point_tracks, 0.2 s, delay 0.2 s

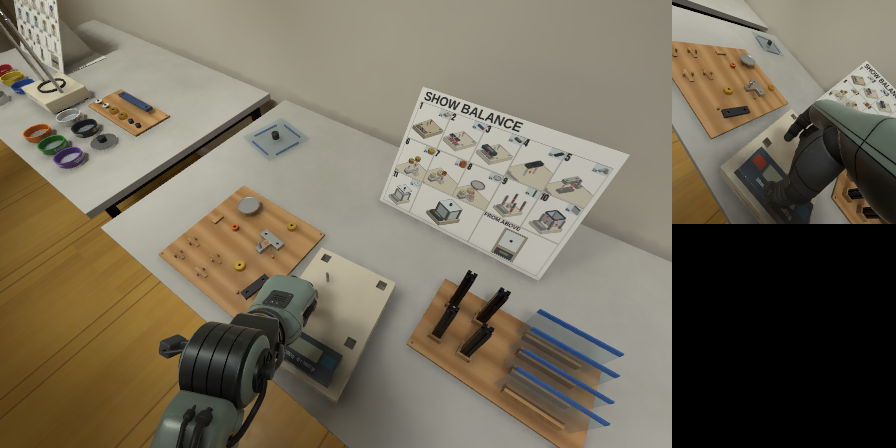R -89 178 573, 3 61 79, 24 -77 59, 49, tips 20 11 147, 20 106 150, 8 53 89, -13 49 79. Base. Camera 661, -3 -61 -79
0: (272.5, 293.4, 0.478)
1: (278.6, 341.8, 0.553)
2: (291.3, 304.7, 0.593)
3: (0.020, 0.011, 0.147)
4: (0.020, 0.106, 0.150)
5: (0.008, 0.053, 0.089)
6: (-0.013, 0.049, 0.079)
base: (0.000, 0.000, 0.000)

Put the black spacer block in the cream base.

0: (262.0, 276.8, 0.497)
1: (274.0, 320.5, 0.577)
2: (276.8, 295.4, 0.607)
3: (0.022, 0.025, 0.129)
4: (0.022, 0.089, 0.130)
